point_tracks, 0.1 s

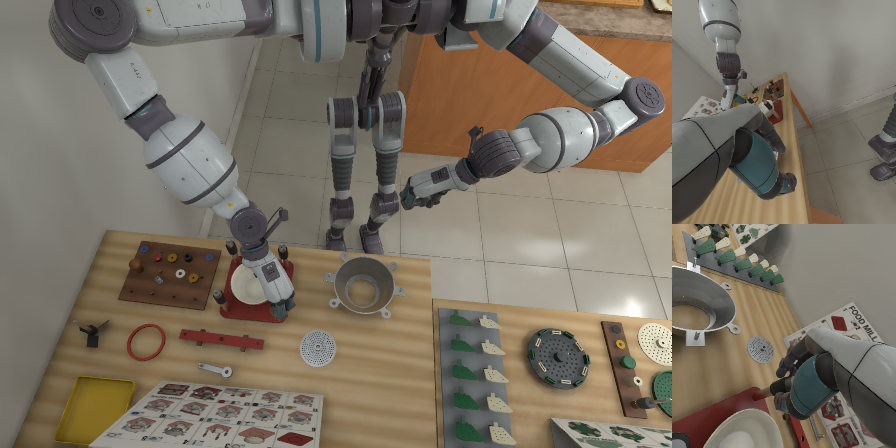R -157 195 1015, -18 56 81, 55 74 -39, 23, tips 20 36 152, 34 81 154, 8 79 154. L 222 -54 1062, -5 48 88, 99 -11 12, 23, tips 21 -28 153, 22 -88 154, 9 -54 93. Base. Camera 1113, 3 -50 -87
0: (276.6, 278.1, 0.918)
1: (269.5, 292.4, 1.023)
2: (277.7, 306.1, 1.006)
3: (0.020, 0.036, 0.152)
4: (0.034, 0.081, 0.154)
5: (0.008, 0.079, 0.154)
10: (429.6, 176.9, 0.956)
11: (425.5, 202.2, 1.064)
12: (410.0, 203.8, 1.059)
13: (0.021, -0.028, 0.153)
14: (0.022, -0.088, 0.154)
15: (0.009, -0.054, 0.093)
base: (0.000, 0.000, 0.000)

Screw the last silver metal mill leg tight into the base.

0: (272.9, 276.5, 0.919)
1: (266.4, 294.8, 1.020)
2: (279.1, 304.4, 1.009)
3: (0.021, 0.034, 0.153)
4: (0.034, 0.077, 0.154)
5: (0.009, 0.076, 0.155)
10: (429.9, 177.4, 0.956)
11: (425.9, 202.6, 1.064)
12: (410.3, 204.2, 1.059)
14: (0.022, -0.089, 0.154)
